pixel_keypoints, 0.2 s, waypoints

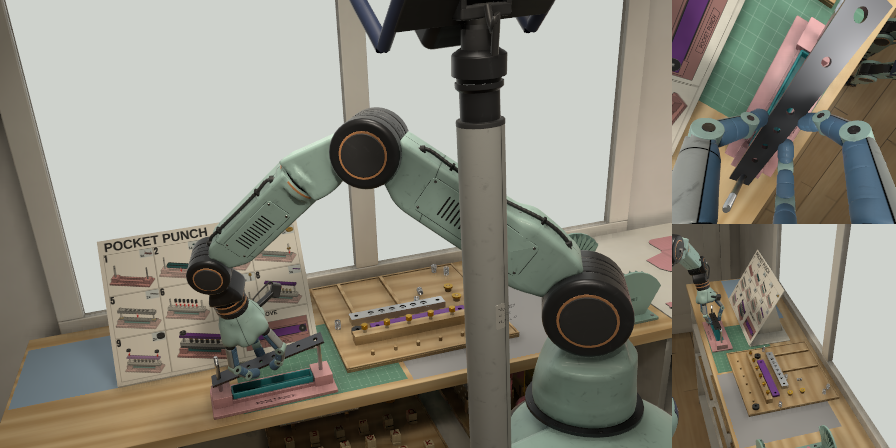R -138 262 1238, 28 77 58, 28 51 -81, 31, tips 0 -26 146, 18 13 145, -18 12 144. Base. Camera 787, -7 -92 -38

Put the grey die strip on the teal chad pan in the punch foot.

R403639500425696495428715505t500510497i494493497m506494497 B500500500
